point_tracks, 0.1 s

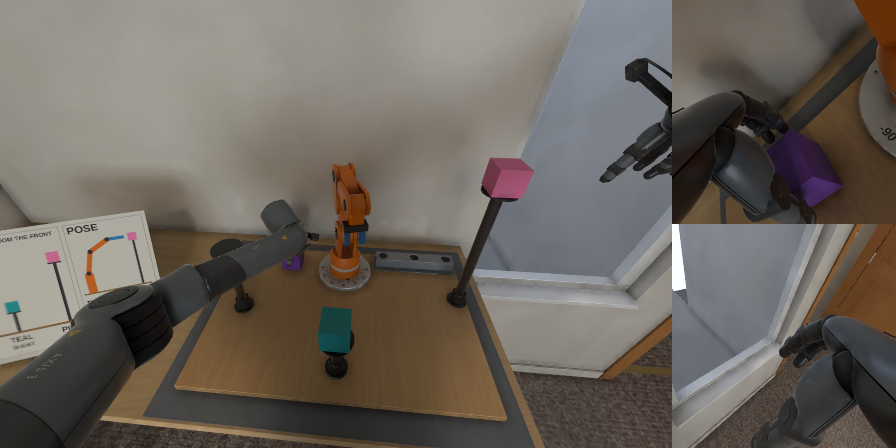R 543 -97 508, -9 60 79, 95 -18 24, 82, tips 17 -3 124, 28 96 125, 6 96 125, -13 40 67. L -131 81 847, -14 79 60, -12 58 -80, 82, tips 17 2 124, 28 -96 125, 6 -96 125, -13 -40 67. Base. Head 1 36. Camera 620, 0 -81 -59
0: (703.0, 110.5, 0.413)
1: (608.6, 174.3, 0.496)
2: (647.2, 167.1, 0.521)
3: (0.017, -0.003, 0.124)
4: (0.028, 0.096, 0.125)
5: (0.006, 0.096, 0.125)
6: (-0.013, 0.040, 0.067)
10: (294.6, 218.1, 0.775)
11: (288.2, 260.8, 0.806)
12: (296.3, 238.9, 0.888)
13: (0.017, 0.002, 0.124)
14: (0.028, -0.096, 0.125)
15: (0.006, -0.096, 0.125)
16: (-0.013, -0.040, 0.067)
base: (0.000, 0.000, 0.000)
head: (0.011, 0.633)

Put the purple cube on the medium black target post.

0: (703.2, 110.4, 0.413)
1: (608.6, 174.3, 0.496)
2: (647.3, 167.0, 0.520)
4: (0.028, 0.095, 0.125)
6: (-0.013, 0.040, 0.066)
10: (294.1, 219.7, 0.779)
11: (288.5, 260.1, 0.816)
12: (295.2, 241.9, 0.884)
13: (0.017, -0.008, 0.124)
14: (0.027, -0.085, 0.125)
15: (0.006, -0.086, 0.125)
base: (0.000, 0.000, -0.001)
head: (0.012, 0.633)
